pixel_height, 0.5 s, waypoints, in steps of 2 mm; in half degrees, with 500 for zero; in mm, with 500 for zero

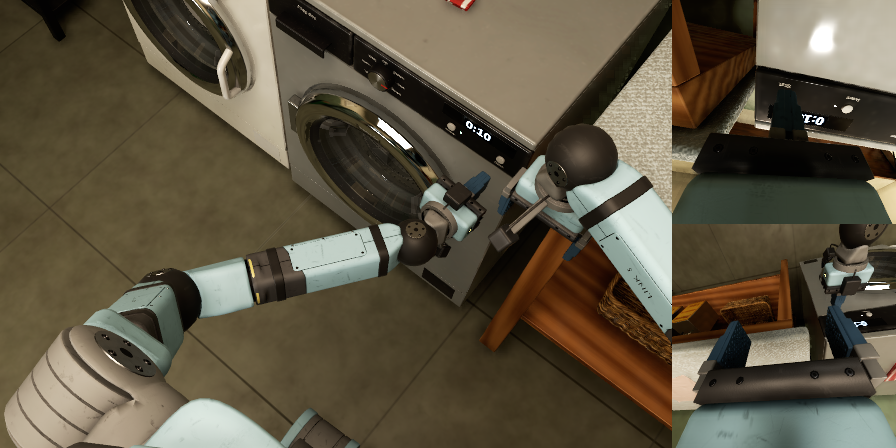R 269 871 404, 0 100 0, -76 0 65, 94. L 240 1089 581, 70 14 70, -70 0 71, 0. Camera 1836, -1 91 42, 100 1 0

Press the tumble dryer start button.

R541222482 L446199374500500500567
